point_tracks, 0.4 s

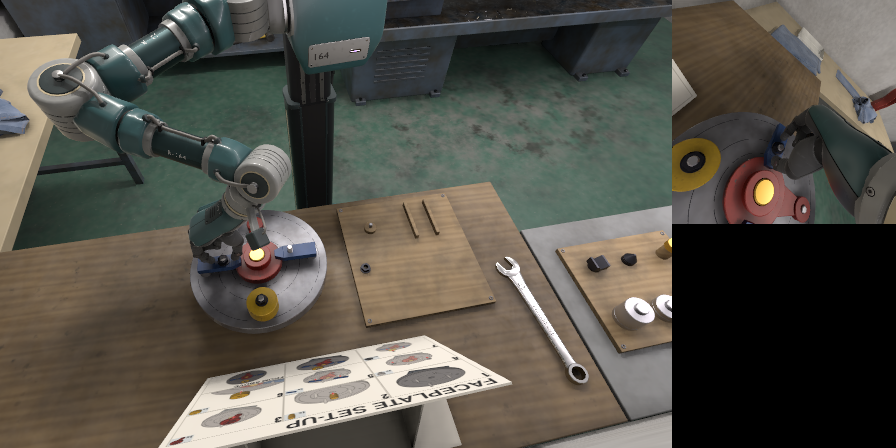R -214 62 719, -2 58 82, -98 13 -12, 16, tips 15 25 125, 15 68 125, 7 43 73, -10 40 65, -22 39 59. Base. Camera 734, 2 -58 -82
0: (204.8, 218.5, 0.621)
1: (230.9, 254.6, 0.721)
2: (211.3, 257.3, 0.717)
3: (0.015, 0.025, 0.125)
4: (0.015, 0.068, 0.125)
5: (0.007, 0.043, 0.073)
6: (-0.010, 0.040, 0.065)
7: (-0.022, 0.039, 0.059)
base: (0.000, 0.000, 0.000)

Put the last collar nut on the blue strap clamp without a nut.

0: (207.7, 207.9, 0.600)
1: (233.8, 246.0, 0.700)
2: (214.4, 249.8, 0.695)
3: (0.015, 0.026, 0.125)
5: (0.007, 0.044, 0.074)
7: (-0.021, 0.039, 0.059)
